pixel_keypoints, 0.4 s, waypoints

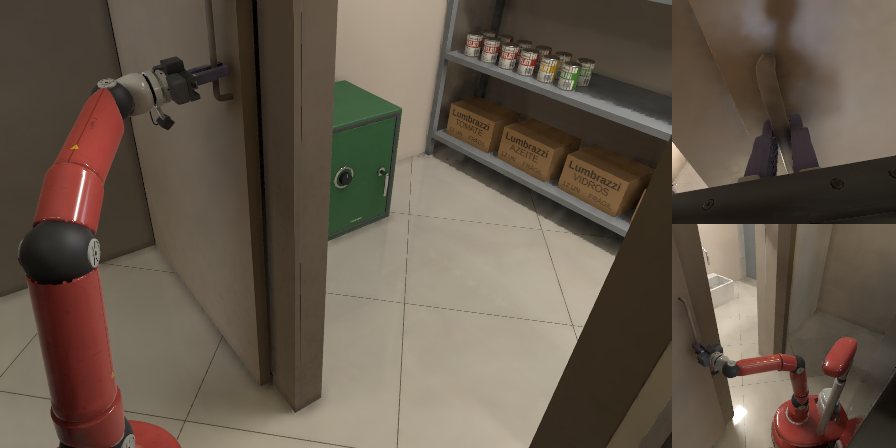R -240 -319 1054, 80 -40 45, -60 -48 64, 14. Camera 1363, 4 -82 -57

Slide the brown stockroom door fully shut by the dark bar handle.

R333298490389276494385272486
